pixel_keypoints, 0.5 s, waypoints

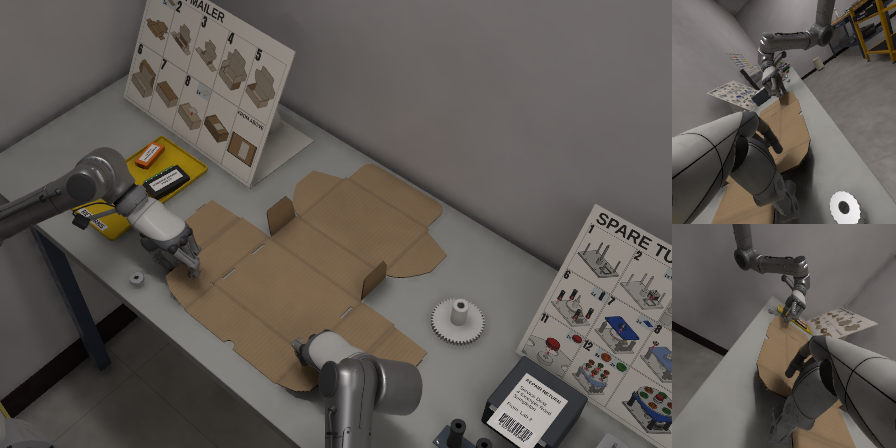R -35 256 1324, -16 47 87, -61 -74 29, 27, tips 15 21 122, 17 81 123, 7 47 81, -11 43 71. L -288 90 1465, 22 73 65, -83 -22 52, 27, tips 15 -21 122, 17 -81 123, 7 -47 80, -11 -43 71. Base. Camera 1202, 0 -65 -76

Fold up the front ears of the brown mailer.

R466657508464708508450679507t500500500i500499500m500500500r500500500 L338513476352579478373589475t501500500i500501500m500500500r500500500 B500500500
